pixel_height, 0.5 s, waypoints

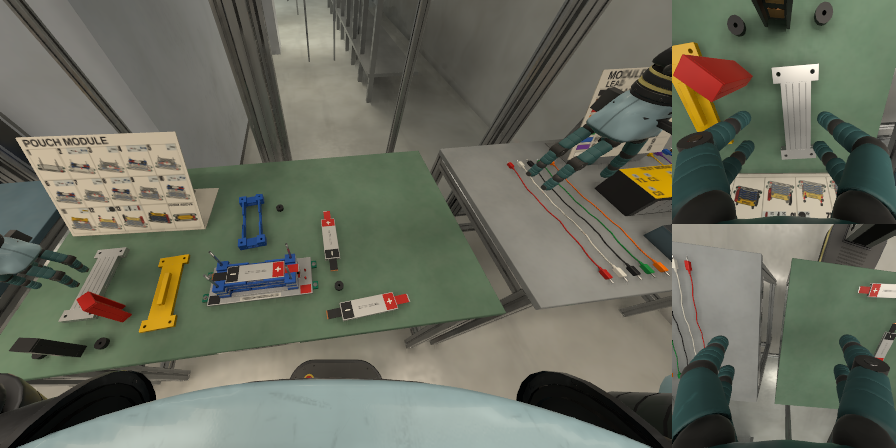R 440 282 323, 0 100 0, -97 0 -25, 112, tips 19 -66 131, 19 66 131, -19 66 131, -19 -66 131. L -649 498 204, 1 100 0, -100 1 -3, 68, tips 19 42 131, 19 -42 131, -19 -42 131, -19 42 131. Base. Head 0 54. Camera 622, 0 81 58, 100 0 0

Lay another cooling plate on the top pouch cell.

R571170340t500500500i500500500m500500500r500500500 L076288050500490501501t500500500i500500500m500500500r500500500 B500500500
